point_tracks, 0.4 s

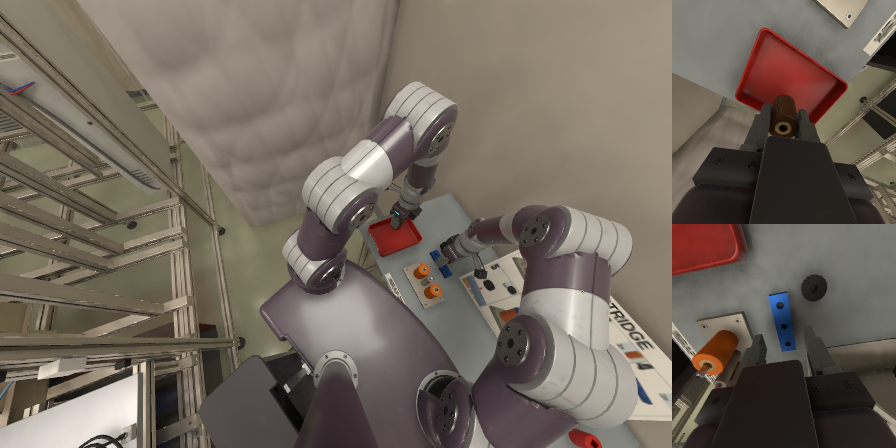R 387 125 781, 0 46 89, 93 -33 17, 56. L 224 -13 793, 1 46 89, -75 58 -30, 37. Base. Camera 1689, 0 -46 -89
0: (463.5, 246.1, 0.675)
1: (436.7, 262.7, 0.775)
2: (455.0, 255.0, 0.788)
10: (407.7, 200.8, 0.687)
11: (392.6, 224.2, 0.785)
12: (403.5, 214.8, 0.802)
base: (0.000, 0.000, 0.000)

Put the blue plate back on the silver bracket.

0: (462.8, 246.7, 0.677)
1: (436.2, 263.0, 0.777)
2: (454.4, 255.3, 0.790)
10: (407.7, 200.8, 0.687)
11: (393.9, 223.1, 0.786)
12: (402.3, 215.8, 0.800)
